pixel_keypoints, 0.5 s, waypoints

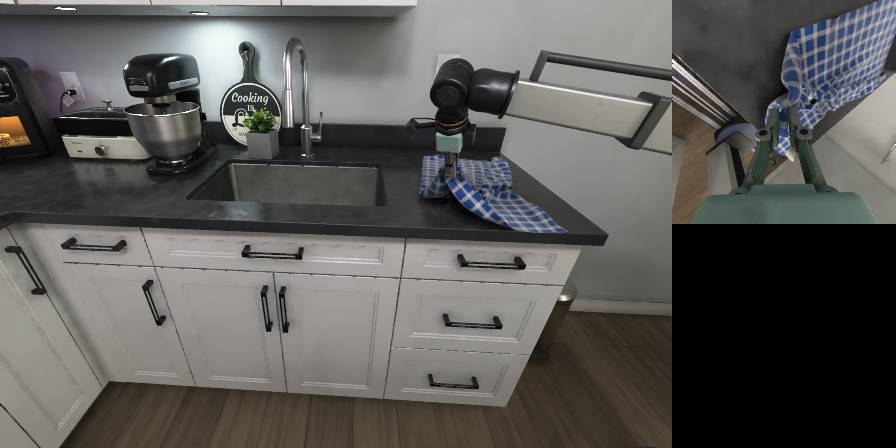R 286 -139 775, 28 56 78, 41 -81 43, 11. Base. Camera 1314, 1 -87 -50

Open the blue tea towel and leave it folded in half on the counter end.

R581411497593454504598442489 B500500500
